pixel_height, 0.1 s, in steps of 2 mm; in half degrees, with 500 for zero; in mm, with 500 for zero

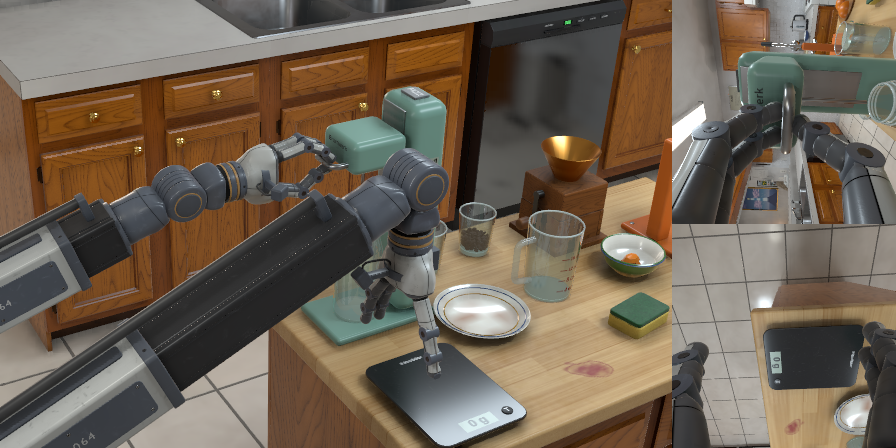R 122 849 1209, 0 100 0, -52 0 85, 126, tips 0 -75 146, 12 74 147, -12 74 147. L 7 729 1512, 85 0 52, 0 100 0, 3, tips 0 13 145, 12 -7 146, -12 -7 146. Camera 1930, 2 49 87, 100 -4 0

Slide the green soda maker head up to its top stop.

R401337541500500500500 L321158602500500500497t500474485i500519490m500517491
